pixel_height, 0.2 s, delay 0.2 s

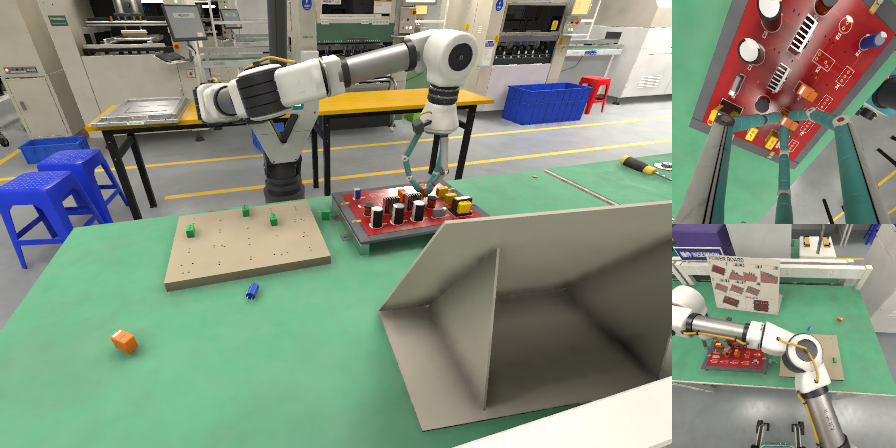R 213 353 734, -1 100 6, -28 -6 96, 12, tips 0 -10 198, 12 7 198, -12 7 198. Base. Camera 398, 0 53 85, 100 0 0

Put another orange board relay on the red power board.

R424188044499501501488t500505498i482495494m519495494 B500500500
